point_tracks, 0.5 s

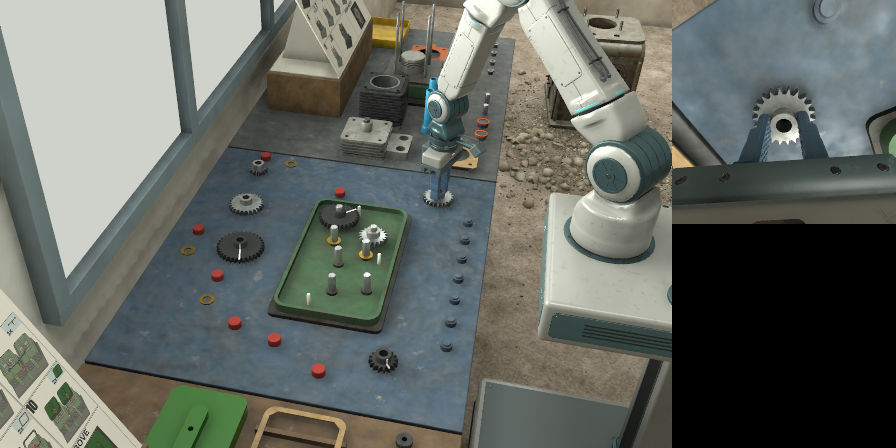R 237 -76 1816, -1 80 60, -57 49 -66, 28. Base. Camera 1039, 1 -80 -60
0: (442.7, 144.8, 1.744)
1: (443.2, 184.9, 1.832)
2: (433.0, 194.6, 1.800)
base: (0.000, 0.000, 0.000)

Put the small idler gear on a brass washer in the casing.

0: (436.3, 137.3, 1.716)
1: (433.8, 181.1, 1.795)
2: (429.2, 185.4, 1.781)
